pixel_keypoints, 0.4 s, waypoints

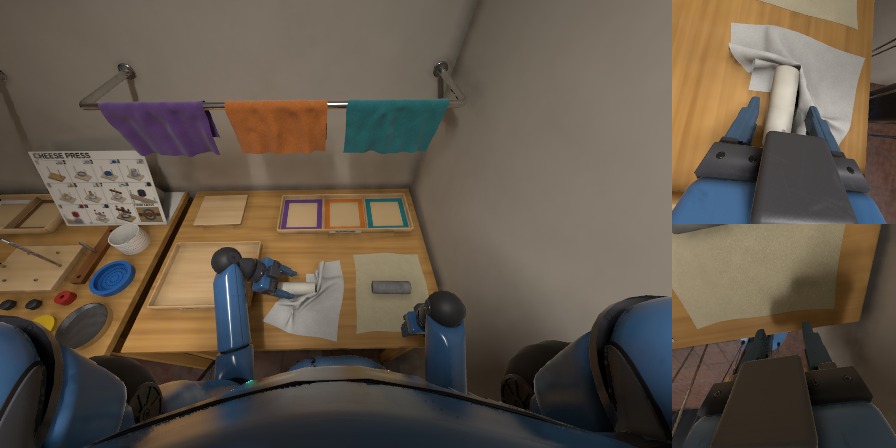R 229 312 658, 0 59 80, 100 -2 2, 50. L -149 200 744, 64 45 62, 0 81 -59, 67. Base. Camera 778, 0 -59 -80

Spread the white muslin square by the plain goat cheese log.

R591643500565658500589657500 L420570490450609488454567497 B500500500
